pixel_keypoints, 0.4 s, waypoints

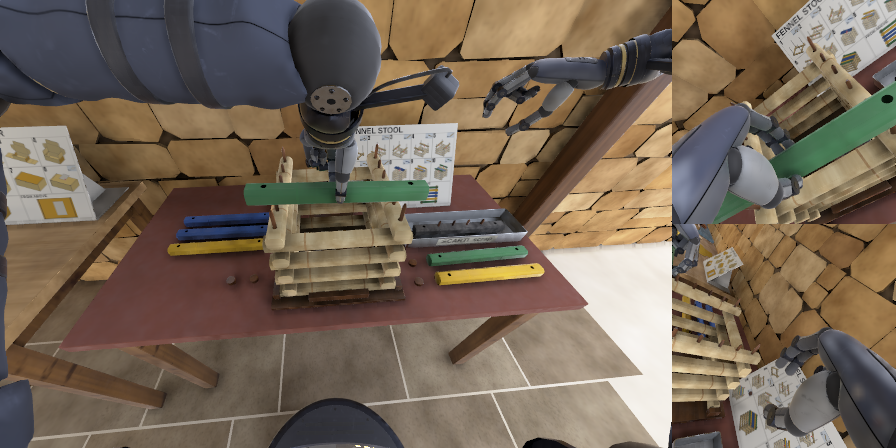R 330 -209 446, -40 48 78, -79 -61 -3, 43, tips 15 18 124, 24 76 125, 7 76 125, -10 40 66, -21 39 59. L 5 -63 384, 0 70 71, 8 71 -70, 28, tips 16 -24 124, 24 -67 126, 7 -68 125, -10 -43 56, -22 -42 51. Base. Head -1 45. Camera 569, 0 -71 -71

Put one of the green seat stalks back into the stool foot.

R737247500676359500650327500t500500500i500500500m500500500r500500500l500500500 L500359543503469549502451519t502475493i498514496m499511496r500500500l500500500
